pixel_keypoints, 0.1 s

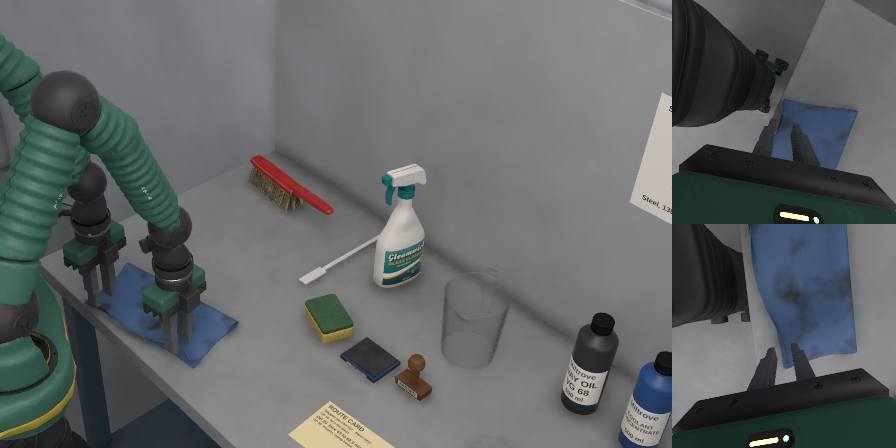R -285 210 1696, -5 79 61, 57 -48 67, 26. L -445 133 1782, -5 79 61, 57 -48 66, 26. Base. Camera 2130, 5 -79 -61

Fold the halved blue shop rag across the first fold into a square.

R339596499334681499351660499 L261529501276592501259611501 B500500500
